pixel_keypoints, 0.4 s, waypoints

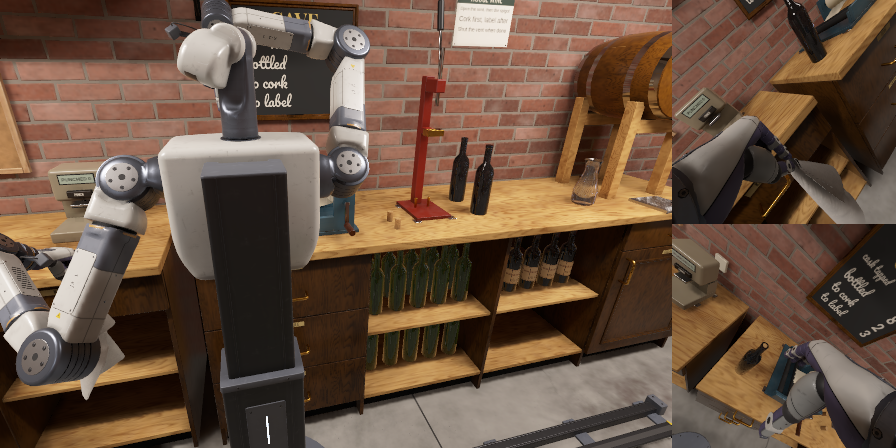R -313 -325 994, -1 92 39, -25 -38 89, 96, tips 15 -12 123, 21 106 124, 4 106 125, -13 107 122, -28 104 102. L -704 153 983, 4 79 61, -18 61 -77, 0, tips 14 -38 126, 17 -52 126, 6 -45 63, -10 -43 56, -22 -42 51. Base. Camera 1480, 1 -92 -39

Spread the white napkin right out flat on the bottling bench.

R380250500t500500500 L218533500238587500243579500t501485495i502512496m500500500r500500500l501501501 B500495500
